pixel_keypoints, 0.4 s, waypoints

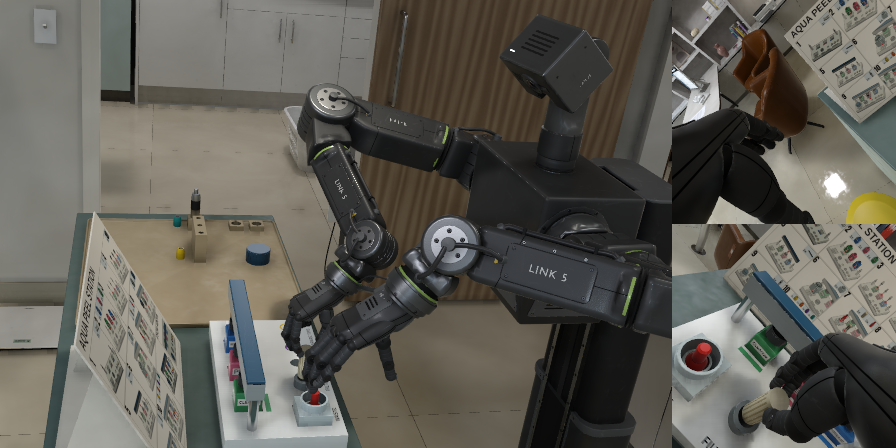R -48 204 1359, -13 92 37, -92 3 -39, 16, tips 12 24 104, 20 52 105, 6 52 105, -8 36 48, -19 35 43. L 18 179 985, -11 91 39, 97 1 24, 81, tips 13 10 103, 18 -89 104, 3 -90 105, -11 -90 102, -24 -88 86. Base. Camera 836, 11 -91 -39

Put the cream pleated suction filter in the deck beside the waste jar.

R477593503475689501463691505t501508498i499496499m500497499r500500500l500500500 L526590500 B500500500
